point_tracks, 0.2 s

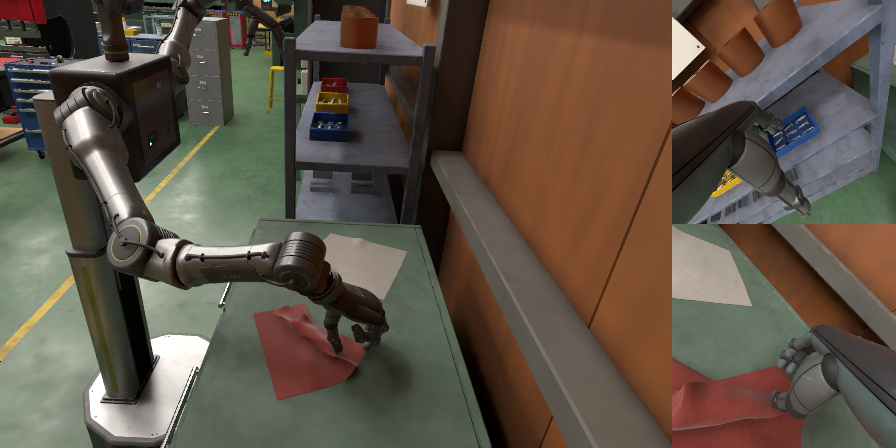R 31 231 858, -6 88 46, 94 -12 33, 37, tips 18 29 148, 28 83 149, 7 84 149, -12 48 79, -26 46 71. L -257 -621 1593, -5 88 47, -100 -5 0, 114, tips 18 13 147, 25 -124 148, 5 -125 149, -15 -125 145, -33 -123 122. Camera 1707, 5 -88 -47
0: (355.5, 291.6, 0.802)
1: (337.2, 344.4, 0.848)
2: (364.1, 338.5, 0.867)
3: (0.018, 0.029, 0.148)
4: (0.028, 0.083, 0.149)
5: (0.007, 0.084, 0.149)
6: (-0.012, 0.048, 0.079)
7: (-0.026, 0.046, 0.071)
10: (263.1, 15.5, 1.536)
11: (245.7, 51.0, 1.592)
12: (282.6, 52.9, 1.593)
13: (0.018, 0.013, 0.147)
14: (0.025, -0.124, 0.148)
15: (0.005, -0.125, 0.149)
16: (-0.015, -0.125, 0.145)
17: (-0.033, -0.123, 0.122)

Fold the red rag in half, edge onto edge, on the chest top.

0: (355.4, 292.0, 0.803)
1: (337.3, 344.8, 0.849)
2: (364.1, 338.8, 0.868)
4: (0.028, 0.084, 0.149)
6: (-0.012, 0.049, 0.079)
7: (-0.025, 0.046, 0.071)
10: (263.2, 15.5, 1.537)
11: (245.7, 51.1, 1.593)
12: (282.6, 53.0, 1.593)
15: (0.005, -0.124, 0.149)
